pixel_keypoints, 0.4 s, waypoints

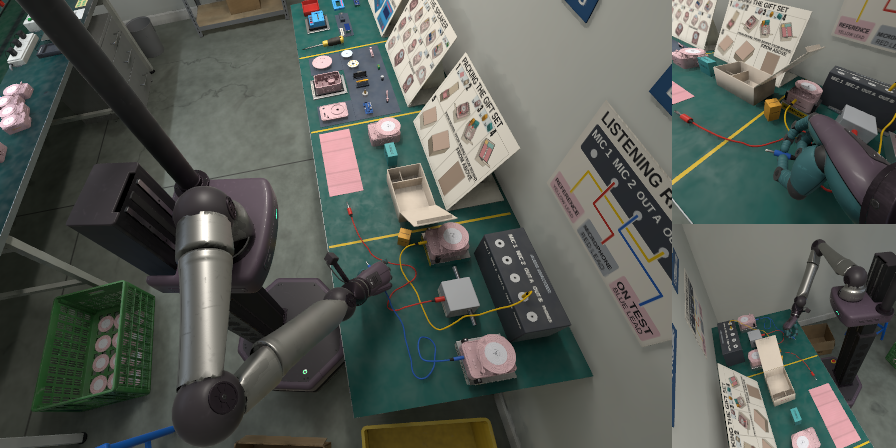R 104 132 982, 1 6 100, 90 -44 2, 0, tips 18 36 107, 20 54 108, 6 45 63, -10 43 56, -22 42 51. Base. Camera 997, -11 -49 -87

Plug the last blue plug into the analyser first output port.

R547570447544569453550563451t501508496i500491495m500500499r500500500l500500500
